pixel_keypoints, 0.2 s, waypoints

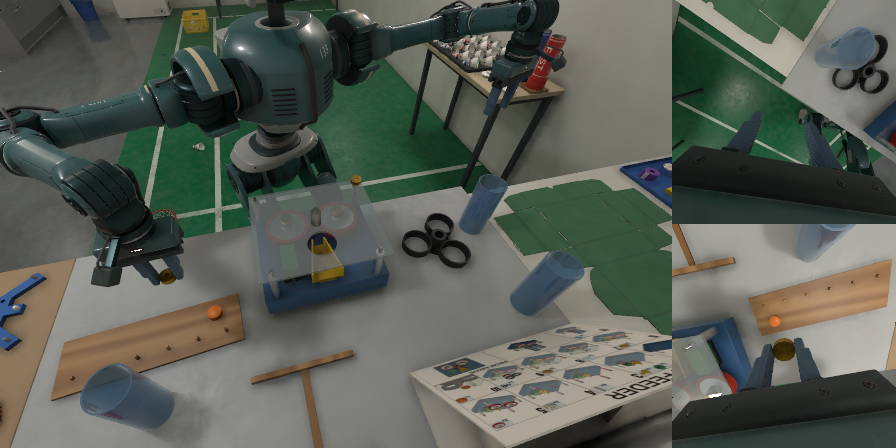R -307 92 547, -1 66 76, -95 23 -21, 29. L 429 -313 805, -1 65 76, -81 43 -39, 60. Base. Camera 693, 1 -65 -76

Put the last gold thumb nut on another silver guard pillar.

R324503505364560507340574502 L679252500 B500500500
